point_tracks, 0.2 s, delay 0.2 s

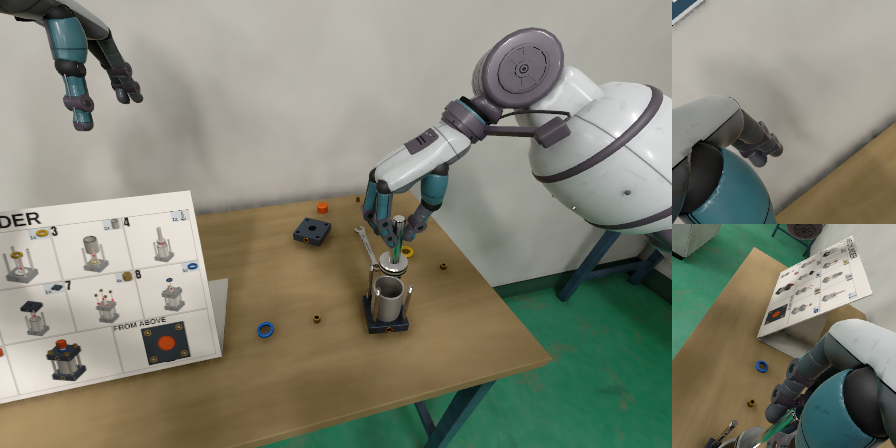R 100 13 458, 0 80 61, -100 5 -7, 8, tips 22 43 153, 34 71 154, 8 71 154. L -360 -190 455, 0 79 61, 9 61 -79, 119, tips 21 14 152, 30 -130 154, 6 -130 154. Base. Camera 1363, 0 -79 -61
0: (409.7, 161.2, 0.385)
1: (406.3, 230.4, 0.459)
2: (389.1, 231.4, 0.457)
3: (0.022, 0.043, 0.153)
4: (0.034, 0.071, 0.154)
5: (0.008, 0.071, 0.154)
10: (63.9, 8.6, 0.382)
11: (81.6, 117.1, 0.401)
12: (128.6, 92.0, 0.510)
13: (0.021, 0.014, 0.152)
14: (0.030, -0.130, 0.154)
15: (0.006, -0.130, 0.154)
base: (0.000, 0.000, 0.000)

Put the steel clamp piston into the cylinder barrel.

0: (409.5, 164.9, 0.387)
1: (403.6, 233.8, 0.460)
2: (391.4, 234.5, 0.458)
3: (0.024, 0.065, 0.145)
4: (0.031, 0.059, 0.150)
5: (0.008, 0.060, 0.149)
10: (63.8, 8.5, 0.381)
11: (81.4, 117.0, 0.400)
12: (128.5, 91.9, 0.510)
